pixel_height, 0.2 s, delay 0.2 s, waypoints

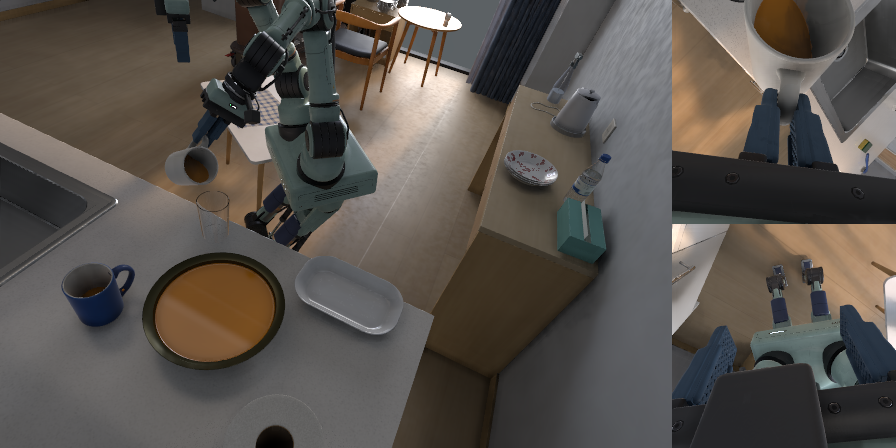R -319 431 998, 0 100 0, -34 0 94, 94. L -213 509 739, -55 81 -20, -76 -58 -29, 14. Camera 710, 11 70 71, 99 -15 0

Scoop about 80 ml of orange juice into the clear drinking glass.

R180047279 L202141190500500501486
